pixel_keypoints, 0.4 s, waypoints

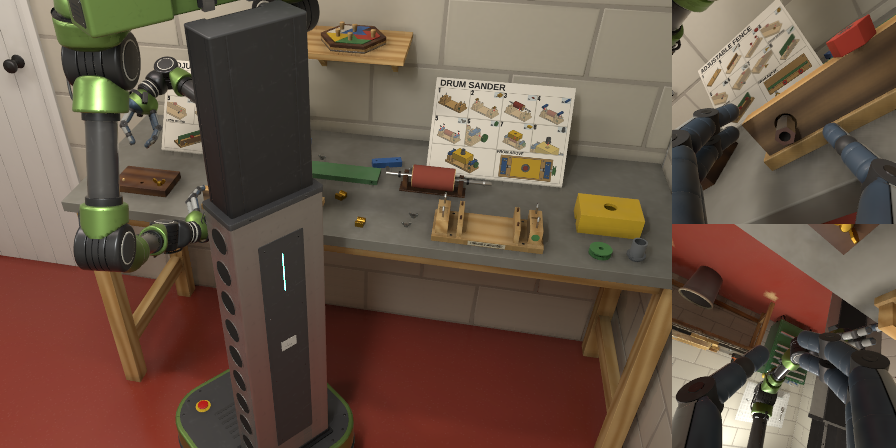R -565 -241 1872, 1 98 -20, 89 8 45, 26, tips 0 -22 146, 12 21 147, -12 21 147. L -354 -63 1873, 18 -60 78, 76 59 29, 77, tips 0 46 147, 12 -49 147, -12 -49 147. Base. Camera 1102, -1 -81 -59

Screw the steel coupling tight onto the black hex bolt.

R307316500298373501311376499t500500500i500500500m500500500 L364506500398490504357445497t500544492i500475499m500476499 B500500500
